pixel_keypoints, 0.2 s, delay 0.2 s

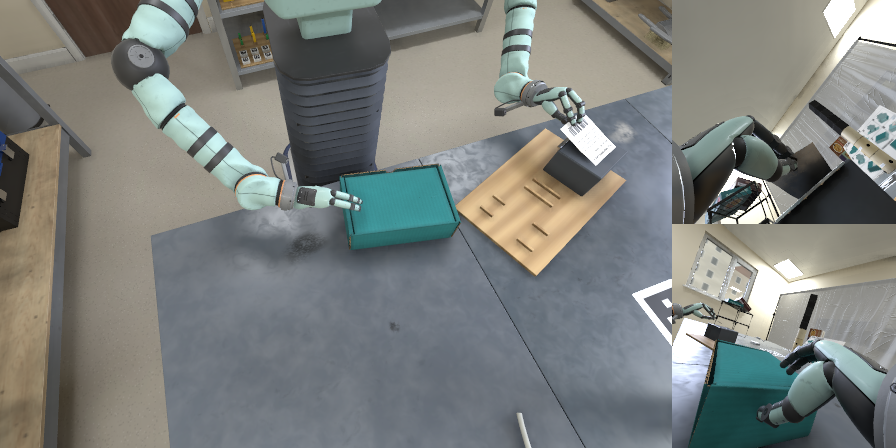R 23 -48 759, 72 14 68, 66 15 -73, 56, tips 13 5 104, 18 74 105, 3 73 105. L 551 -237 802, 45 87 -20, -9 27 96, 0, tips 12 -34 104, 17 -41 105, 3 -43 104. Base. Camera 1483, -2 -47 -88

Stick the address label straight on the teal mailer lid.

R467449500499463497521469503i500500500m500500500 L706284495732350499741340491t503481491i498513494m500505497 B500500500
